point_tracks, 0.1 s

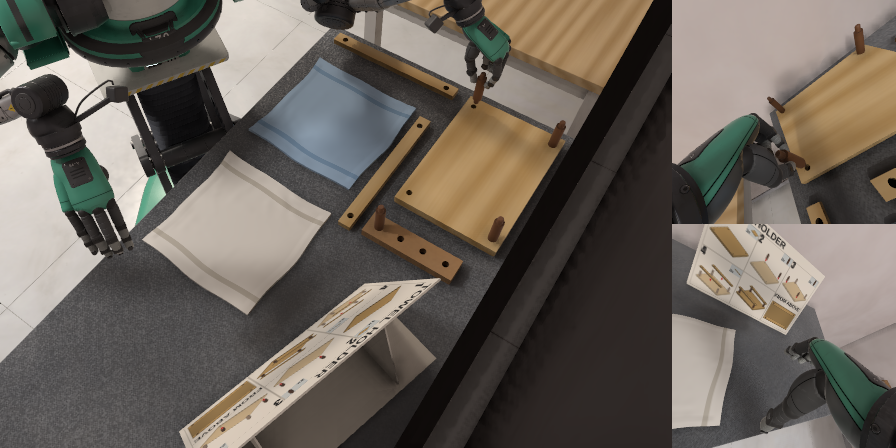R -364 -11 1014, 0 51 86, 46 76 -46, 96, tips 15 -12 123, 21 106 124, 4 106 125, -13 107 122, -28 104 102. L 308 -304 1309, 3 54 84, -82 -47 33, 7, tips 15 -31 124, 15 -62 125, 6 -44 66, -10 -42 59, -22 -40 53. Base. Camera 1077, 0 -51 -86
0: (87.6, 174.3, 0.911)
1: (103.0, 190.4, 1.040)
2: (123.6, 244.2, 0.987)
3: (0.015, -0.012, 0.123)
4: (0.021, 0.106, 0.124)
5: (0.004, 0.106, 0.125)
6: (-0.013, 0.107, 0.122)
7: (-0.028, 0.104, 0.102)
10: (490.5, 34.2, 1.209)
11: (474.8, 77.1, 1.314)
12: (486.1, 82.0, 1.305)
13: (0.015, -0.031, 0.124)
14: (0.015, -0.062, 0.125)
15: (0.006, -0.044, 0.066)
16: (-0.010, -0.042, 0.059)
17: (-0.022, -0.040, 0.053)
base: (0.000, 0.000, 0.000)

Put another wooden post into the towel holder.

0: (87.6, 174.4, 0.910)
1: (102.9, 190.6, 1.040)
2: (123.6, 244.3, 0.987)
10: (490.5, 34.3, 1.208)
11: (476.2, 77.7, 1.312)
12: (484.7, 81.4, 1.306)
13: (0.015, -0.038, 0.123)
14: (0.016, -0.057, 0.124)
15: (0.006, -0.044, 0.067)
17: (-0.022, -0.040, 0.054)
